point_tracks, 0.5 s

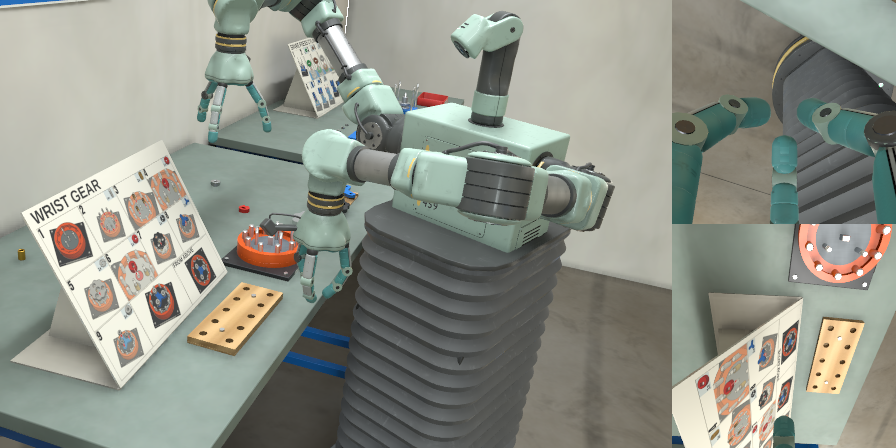R -219 -199 1379, -10 91 39, 75 33 -58, 142, tips 0 -82 147, 71 41 147, -71 41 147. L -34 112 1167, -10 91 39, -63 -36 68, 21, tips 0 18 146, 16 -9 147, -16 -9 147. Base. Camera 676, 11 -91 -39
0: (228.9, 64.9, 1.332)
1: (201.0, 114.9, 1.426)
2: (253.7, 134.9, 1.332)
3: (0.000, -0.082, 0.147)
4: (0.071, 0.041, 0.147)
5: (-0.071, 0.041, 0.147)
10: (322.0, 224.7, 1.120)
11: (307.9, 283.7, 1.181)
12: (322.7, 294.0, 1.153)
13: (0.000, 0.018, 0.146)
14: (0.016, -0.009, 0.147)
15: (-0.016, -0.009, 0.147)
base: (0.000, 0.000, 0.000)

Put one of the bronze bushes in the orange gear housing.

0: (228.7, 64.9, 1.333)
1: (200.9, 115.0, 1.426)
2: (253.4, 134.9, 1.333)
10: (321.8, 224.6, 1.121)
11: (307.7, 283.6, 1.182)
12: (322.4, 293.9, 1.154)
14: (0.016, -0.009, 0.146)
15: (-0.017, -0.009, 0.146)
base: (-0.002, -0.020, 0.175)
